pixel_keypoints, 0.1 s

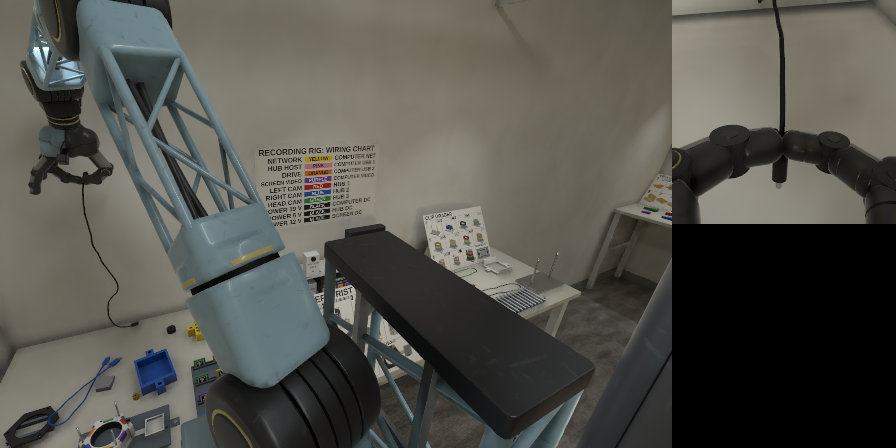R -687 -114 876, -28 70 66, -91 1 -40, 0, tips 0 -12 158, 30 94 176, 0 8 160, -30 95 176. Base. Camera 1636, 5 -92 -39

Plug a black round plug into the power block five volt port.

R236342487251402489242402489t500510494i500501500m500484490r500500500
